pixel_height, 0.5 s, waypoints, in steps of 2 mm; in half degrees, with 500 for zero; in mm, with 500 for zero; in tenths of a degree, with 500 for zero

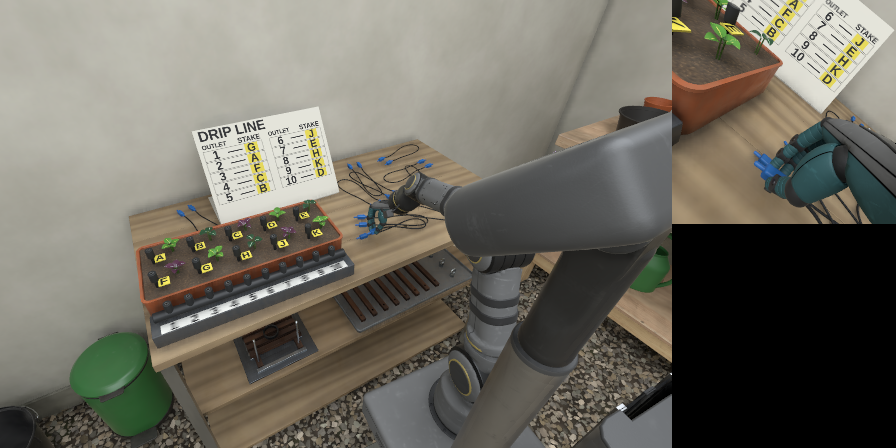R 112 650 784, -15 98 -9, -51 0 86, 7, tips 12 30 104, 18 49 105, 4 50 105. Base. Camera 1544, 0 63 78, 100 0 0

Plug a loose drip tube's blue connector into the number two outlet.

R380213472517488496493t507534480i498477488m500486493 B500500500
